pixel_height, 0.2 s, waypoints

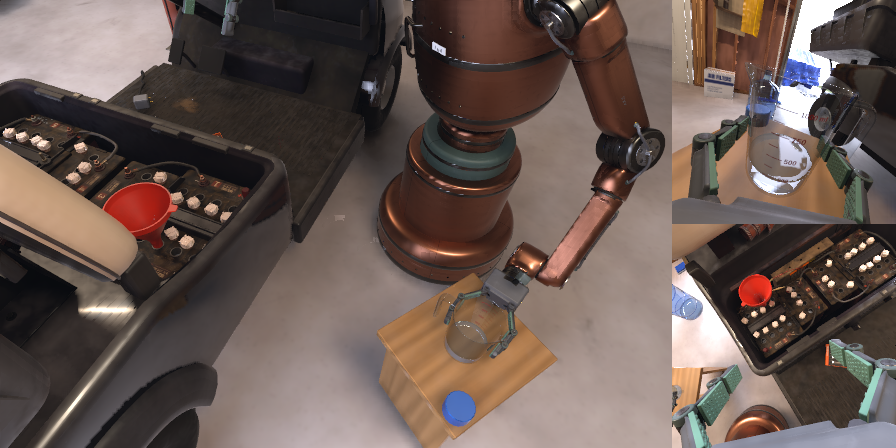R -296 459 967, -29 91 -31, -73 0 68, 138. L 325 949 429, -67 14 -73, -74 0 67, 114. Camera 1091, 0 78 63, 100 0 0

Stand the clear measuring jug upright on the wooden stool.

R206023631501500499499 L469336136500500500486
